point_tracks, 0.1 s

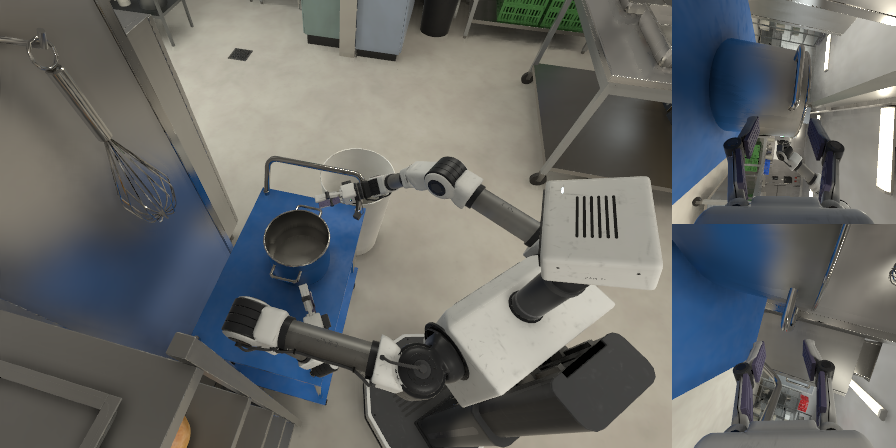R -56 -82 1243, -96 25 11, -19 -31 -93, 48. L -96 216 1070, -29 -82 49, -10 -49 -87, 62. Camera 1937, 0 -55 -83
0: (351.1, 192.3, 1.229)
1: (321.8, 204.1, 1.275)
2: (317.5, 197.2, 1.211)
10: (314.6, 327.7, 1.011)
11: (302.4, 286.8, 1.034)
12: (307.0, 294.9, 1.106)

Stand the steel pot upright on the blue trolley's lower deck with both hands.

0: (350.3, 192.4, 1.230)
1: (320.9, 204.2, 1.273)
2: (316.9, 197.9, 1.213)
10: (313.4, 327.0, 1.013)
11: (301.5, 286.8, 1.040)
12: (305.5, 293.4, 1.101)
